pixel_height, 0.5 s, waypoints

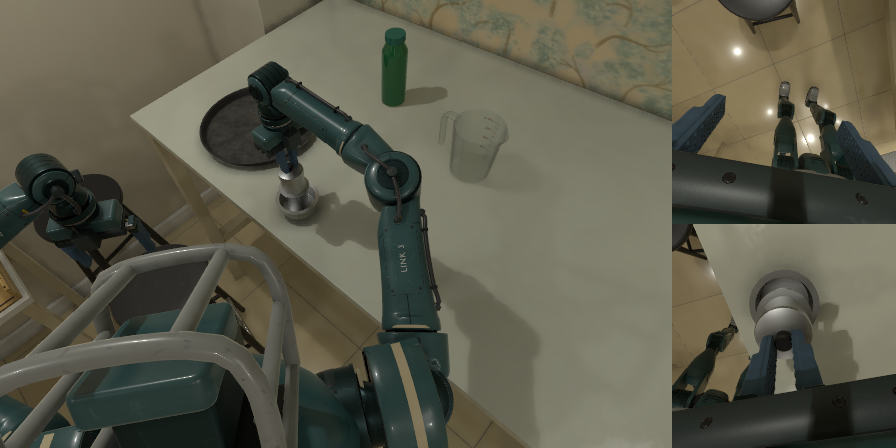R -160 657 645, 0 100 0, 71 0 70, 17. L -466 630 413, 0 100 0, 98 0 20, 110. Base. Camera 812, -7 81 58, 100 8 0

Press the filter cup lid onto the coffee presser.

R288162158500500500517 L118252181500500500500 B501500500
